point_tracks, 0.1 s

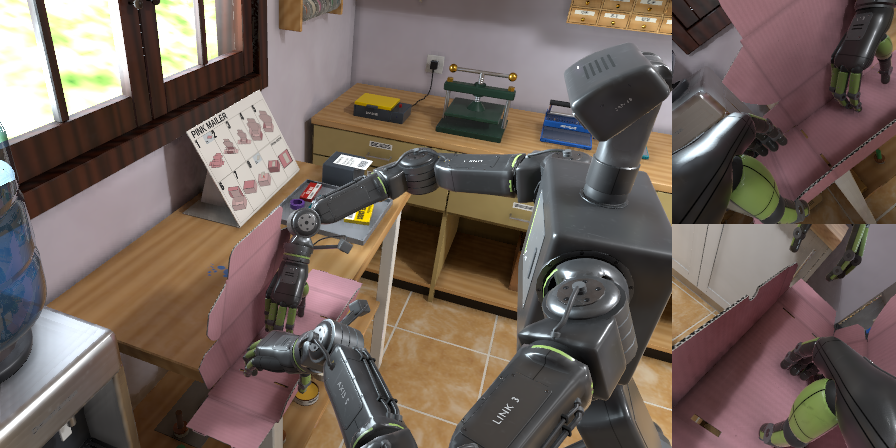R -92 219 1190, -3 86 50, -29 48 -83, 69, tips 15 5 125, 21 90 125, 4 89 125, -12 90 122, -27 91 109. L -95 266 965, -9 73 68, 82 43 -36, 70, tips 15 -5 124, 21 -89 125, 4 -90 125, -12 -90 122, -28 -91 108. Base. Camera 1644, 5 -85 -52
0: (292.4, 278.5, 1.129)
1: (300.1, 310.4, 1.227)
2: (285.6, 336.1, 1.153)
3: (0.015, 0.005, 0.125)
4: (0.021, 0.090, 0.125)
5: (0.004, 0.089, 0.125)
6: (-0.012, 0.090, 0.122)
7: (-0.027, 0.091, 0.109)
10: (283.4, 332.4, 0.884)
11: (302.1, 386.3, 0.949)
12: (262.2, 359.3, 0.981)
13: (0.015, -0.005, 0.124)
14: (0.021, -0.089, 0.125)
15: (0.004, -0.090, 0.125)
16: (-0.012, -0.090, 0.122)
17: (-0.028, -0.091, 0.108)
base: (0.000, 0.000, 0.000)

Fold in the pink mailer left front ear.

0: (293.2, 281.4, 1.134)
1: (300.9, 313.6, 1.230)
2: (287.2, 338.4, 1.159)
3: (0.015, 0.009, 0.125)
4: (0.021, 0.089, 0.125)
5: (0.004, 0.090, 0.125)
7: (-0.027, 0.092, 0.108)
10: (282.1, 341.4, 0.895)
11: (300.4, 394.5, 0.959)
12: (261.3, 367.7, 0.992)
13: (0.015, -0.004, 0.125)
16: (-0.013, -0.090, 0.122)
